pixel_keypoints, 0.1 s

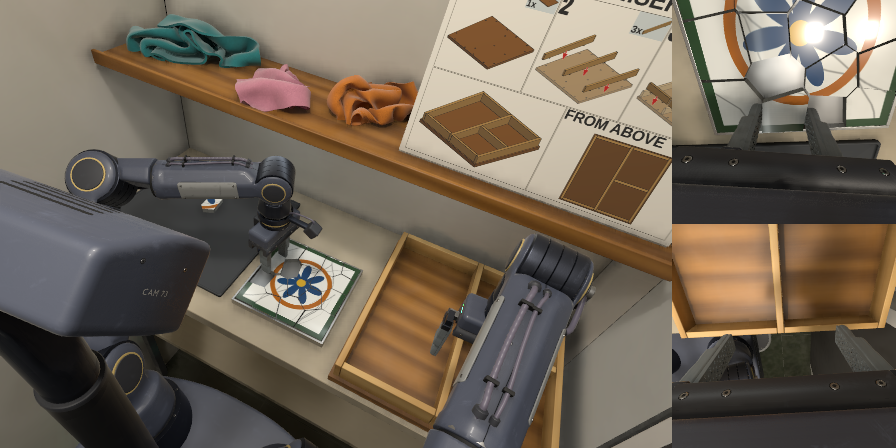R 209 210 600, -12 71 70, 91 36 -21, 110. L -135 78 879, -12 71 70, -55 54 -64, 48. Base. Camera 717, 12 -70 -70

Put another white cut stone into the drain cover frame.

R670643500596679500680735500 L439493500426568495450535504
